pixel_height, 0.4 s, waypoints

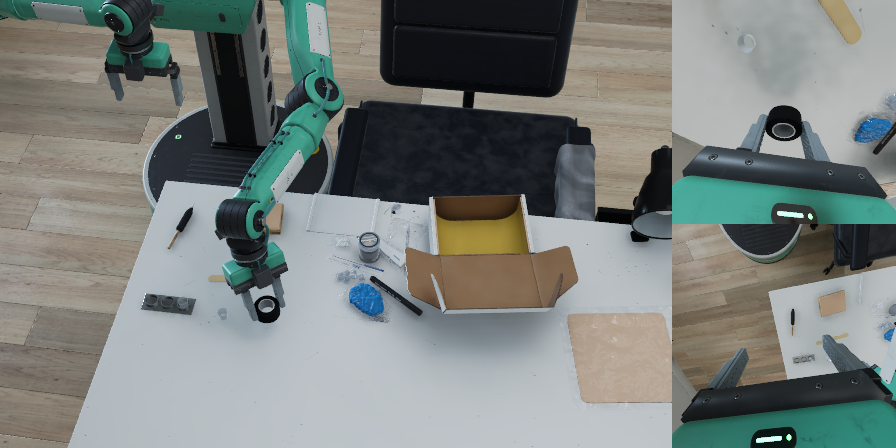R -413 1250 1376, 0 100 0, 99 0 -16, 110. L -190 1506 1046, 15 95 -28, 86 1 50, 49. Camera 1585, -3 77 64, 100 4 0

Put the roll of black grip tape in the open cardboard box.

R148095335 L330260135501477501490
